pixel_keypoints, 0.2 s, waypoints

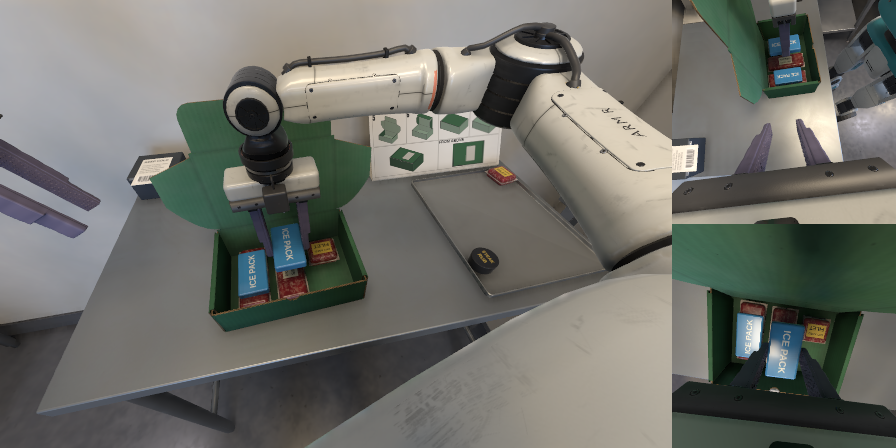R -90 38 489, 1 69 73, 97 -19 17, 55. L -364 -14 372, 41 53 74, 26 71 -66, 44. Base. Head -27 47. Camera 490, 0 -68 -73

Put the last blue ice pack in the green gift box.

R441483576433553565468543562 L130390500 B500500500
